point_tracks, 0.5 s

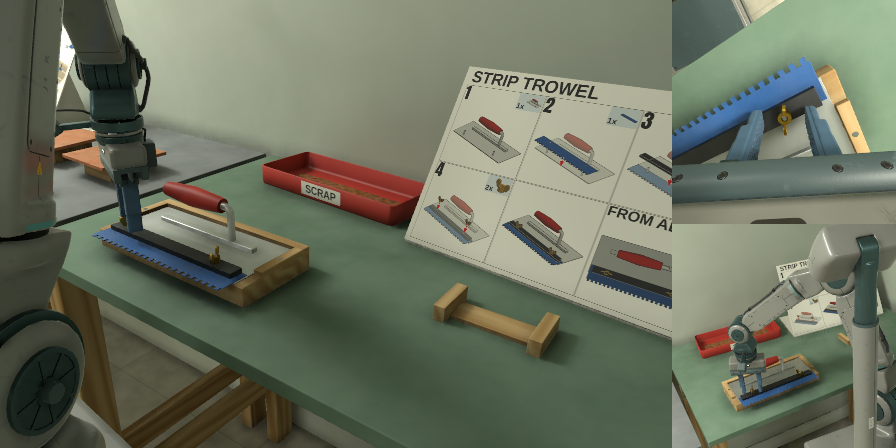R -308 -10 852, -2 92 40, -50 -35 79, 42. Base. Camera 396, 1 -92 -40
0: (119.0, 138.3, 0.804)
1: (134.4, 223.7, 0.827)
2: (125.6, 209.4, 0.876)
base: (0.000, 0.000, 0.000)

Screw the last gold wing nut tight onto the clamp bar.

0: (119.1, 139.0, 0.805)
1: (151.5, 215.8, 0.858)
2: (108.2, 218.2, 0.847)
